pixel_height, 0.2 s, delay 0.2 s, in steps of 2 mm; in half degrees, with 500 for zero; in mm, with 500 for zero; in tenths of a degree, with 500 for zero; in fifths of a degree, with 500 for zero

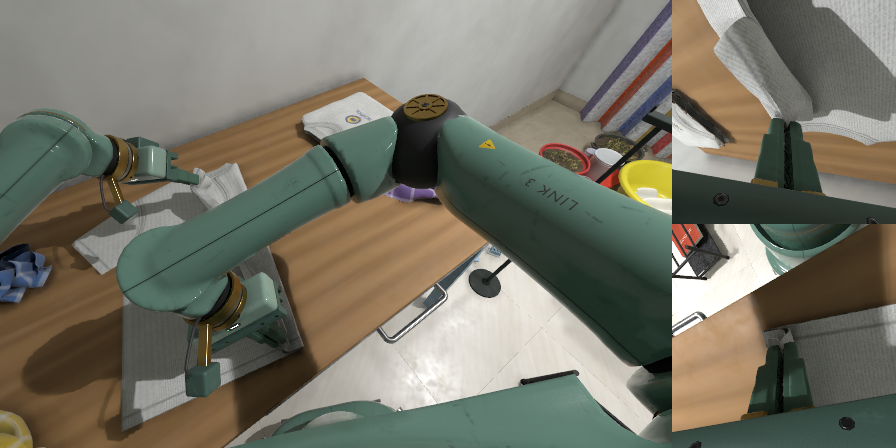R -92 440 98, 36 93 -9, -88 30 -37, 3. L -293 396 388, 34 80 49, -94 29 18, 3. Base. Head -10 55. Camera 1278, 0 82 57, 100 0 0

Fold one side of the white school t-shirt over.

R271341412502500494497 L186196419502500495497 B500500500
